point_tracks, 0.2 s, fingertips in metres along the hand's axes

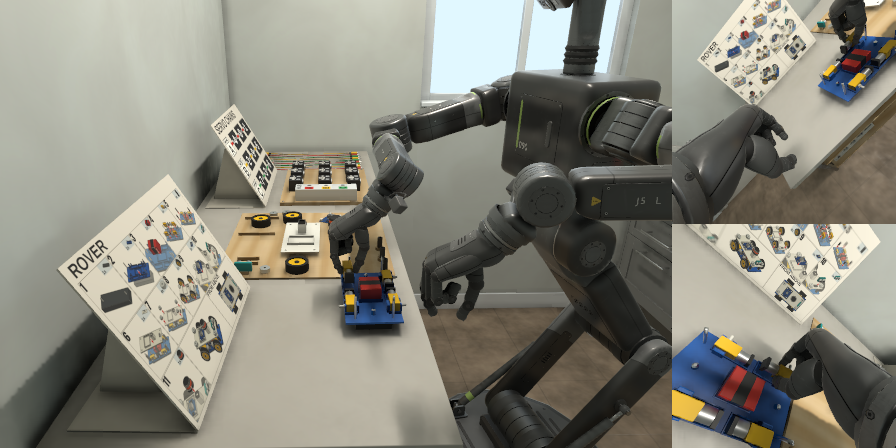R 24 91 1047, 0 93 37, -100 2 -4, 7, tips 15 31 124, 15 60 126, 7 46 63, -10 43 56, -22 42 51. L 167 128 747, 0 93 38, 97 8 -22, 15, tips 15 -26 124, 16 -68 125, 6 -44 74, -10 -40 66, -21 -39 60. Base. Camera 551, 0 -93 -38
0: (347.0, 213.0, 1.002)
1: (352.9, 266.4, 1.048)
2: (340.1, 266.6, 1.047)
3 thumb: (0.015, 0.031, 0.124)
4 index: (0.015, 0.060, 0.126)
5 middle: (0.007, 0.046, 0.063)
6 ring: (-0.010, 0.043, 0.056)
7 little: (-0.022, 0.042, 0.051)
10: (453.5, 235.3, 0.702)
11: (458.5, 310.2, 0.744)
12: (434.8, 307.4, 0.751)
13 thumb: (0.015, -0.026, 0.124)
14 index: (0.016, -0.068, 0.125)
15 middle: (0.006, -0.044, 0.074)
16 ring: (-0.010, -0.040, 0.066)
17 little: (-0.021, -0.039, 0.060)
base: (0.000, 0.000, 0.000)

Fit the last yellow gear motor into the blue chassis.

0: (346.5, 215.8, 1.005)
1: (351.1, 268.8, 1.051)
2: (341.6, 269.0, 1.050)
3 thumb: (0.016, 0.041, 0.122)
4 index: (0.017, 0.050, 0.123)
5 middle: (0.007, 0.045, 0.063)
10: (453.5, 235.3, 0.702)
11: (458.4, 310.2, 0.744)
12: (434.9, 307.4, 0.751)
14 index: (0.015, -0.067, 0.125)
15 middle: (0.006, -0.043, 0.073)
17 little: (-0.021, -0.040, 0.059)
